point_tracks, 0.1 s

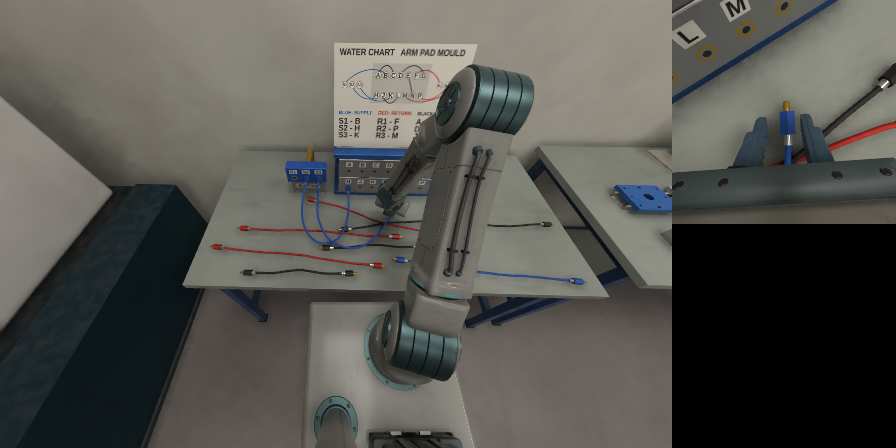R 223 -58 875, 27 11 96, 86 41 -29, 34. Base. Head 0 55. Camera 1538, 0 -57 -82
0: (391.1, 202.1, 0.761)
1: (385.6, 205.5, 0.883)
2: (398.6, 210.9, 0.868)
base: (0.000, 0.000, 0.000)
head: (-0.001, 0.961)

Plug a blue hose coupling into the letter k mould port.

0: (390.1, 205.8, 0.775)
1: (385.1, 208.7, 0.898)
2: (397.7, 214.4, 0.882)
head: (-0.001, 0.960)
